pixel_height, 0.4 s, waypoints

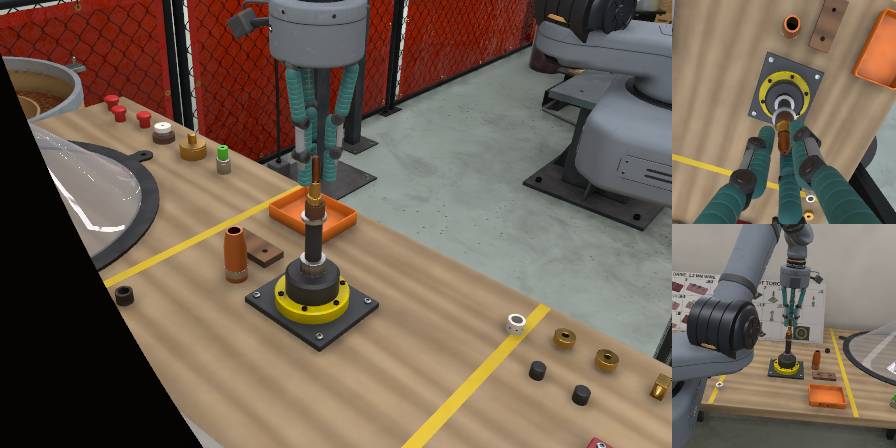R -10 349 653, 1 100 -1, -35 1 94, 19. Base. Camera 558, 2 55 84, 100 -4 0

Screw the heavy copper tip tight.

R314167211499423500500 B500500500
